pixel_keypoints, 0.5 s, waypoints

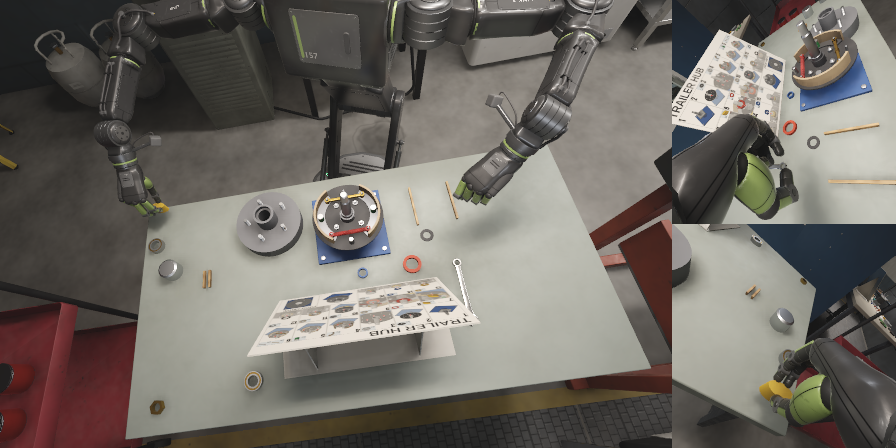R -527 -56 1012, 11 43 90, 10 89 -44, 15, tips 15 32 124, 24 61 125, 6 63 125, -10 42 56, -22 42 51. L 318 -74 809, 12 40 91, 83 -54 13, 8, tips 17 -31 106, 18 -64 107, 6 -43 74, -10 -40 66, -22 -39 60. Base. Camera 1761, -11 -40 -91

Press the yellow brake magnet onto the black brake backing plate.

R297433480324462479322471486t502518494i498490497m500493497r499501499l500501499 L647409500637448499629455501t500500500i500500500m500500499r500500500l500500500 B500500500
